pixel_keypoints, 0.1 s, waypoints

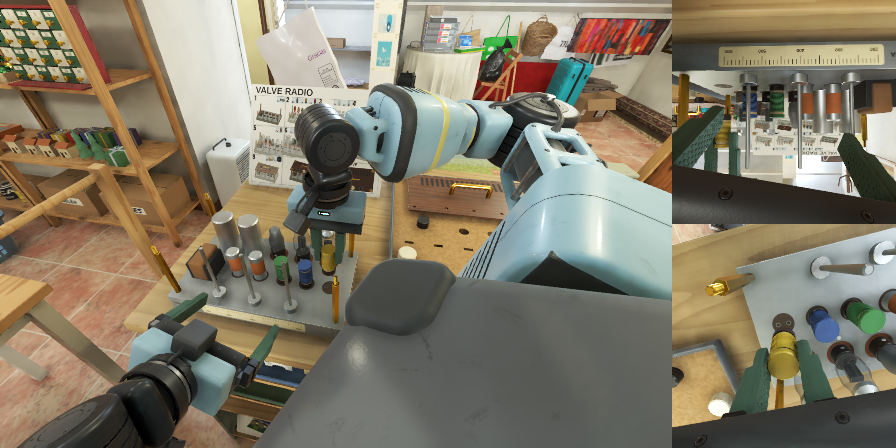R -12 52 488, 0 77 64, -98 -13 16, 26. L -148 139 411, 21 -21 96, -92 -37 12, 110. Base. Head -55 40. Camera 1326, 0 -77 -64

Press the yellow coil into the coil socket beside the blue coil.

R492474535503556530481552528 L337730501361614501438667500 B500500500 E504499
